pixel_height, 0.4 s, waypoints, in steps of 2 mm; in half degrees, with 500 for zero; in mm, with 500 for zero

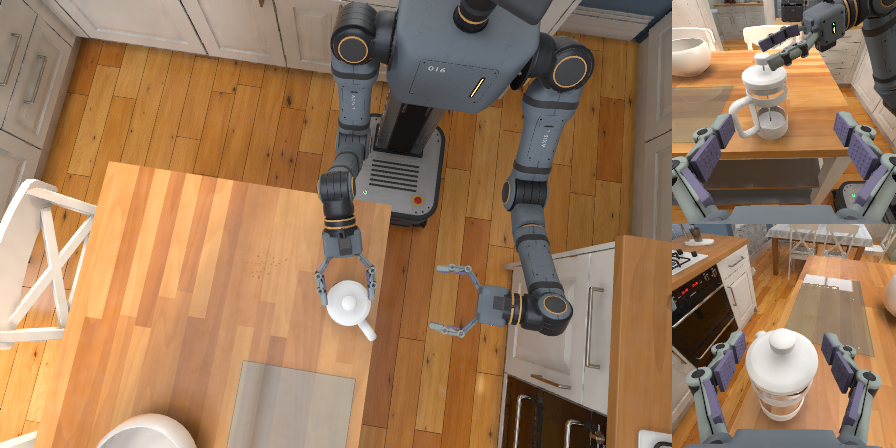R 27 906 6, 10 35 -93, -99 0 -11, 85. L 207 914 8, -95 25 16, 16 0 99, 106. Camera 2062, 0 98 18, 100 0 0

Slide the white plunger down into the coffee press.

R342284591500500500512 L432295574
